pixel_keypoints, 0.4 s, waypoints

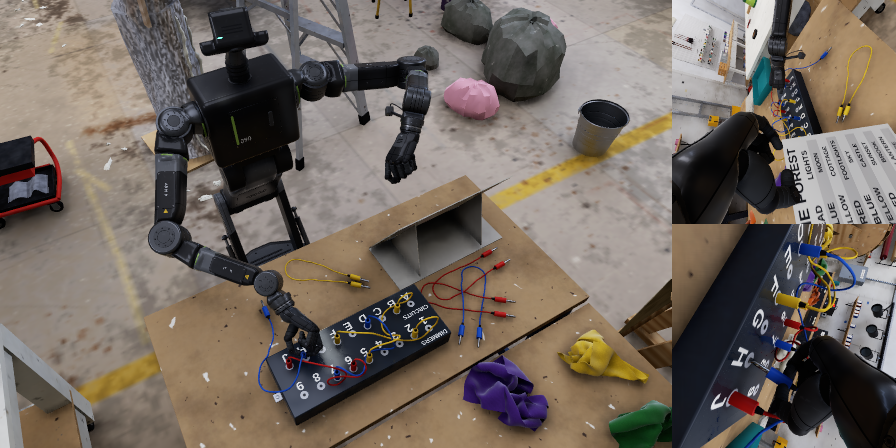R -89 360 1333, -6 99 -15, 100 6 4, 1, tips 19 37 106, 18 61 107, 6 45 63, -11 43 56, -22 42 51. L 197 -128 1437, 31 81 49, 73 -53 42, 16, tips 17 -25 106, 17 -69 108, 7 -44 74, -10 -40 66, -21 -39 59. Base. Camera 1365, -3 -64 -77

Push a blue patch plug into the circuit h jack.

R469629505464696505469697505t502516491i503485491m500500500r500500500l500500500 L556377500572427501562438499t500501501i500500500m500500500r500500499l500500500 B500500500
